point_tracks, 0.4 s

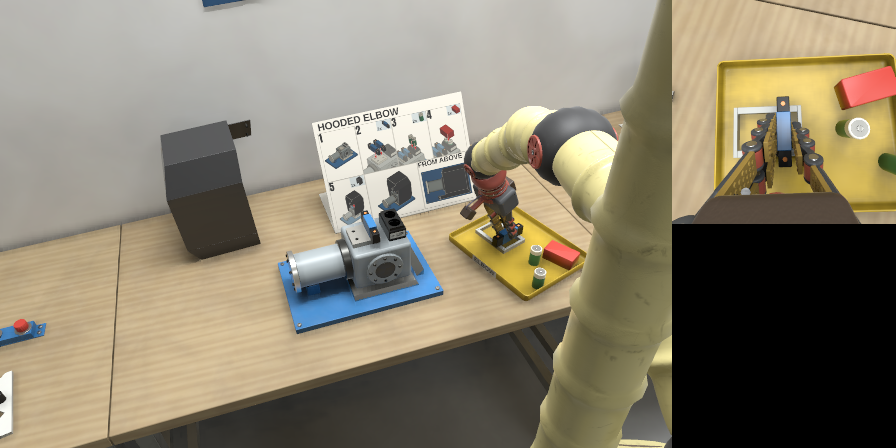R 428 13 1357, 41 54 73, 52 52 -68, 17. Base. Camera 969, -9 -76 -64
0: (497.1, 200.9, 1.269)
1: (500.9, 224.4, 1.370)
2: (511.9, 232.3, 1.344)
base: (0.000, 0.000, 0.000)

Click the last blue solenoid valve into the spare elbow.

0: (487.2, 182.2, 1.220)
1: (491.7, 208.2, 1.320)
2: (501.2, 214.0, 1.301)
